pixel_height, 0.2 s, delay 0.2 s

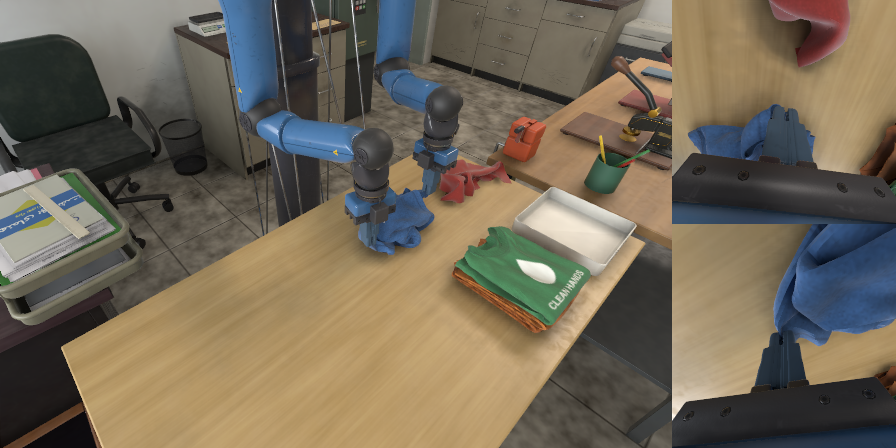R 75 589 616, 3 100 -2, 90 -2 44, 3. L 241 584 798, 2 100 -2, 66 -3 -75, 3. Base. Camera 650, 0 66 75, 100 0 0

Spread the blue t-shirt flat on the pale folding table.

R355232093496530496501 L433175099496500496497 B500500500
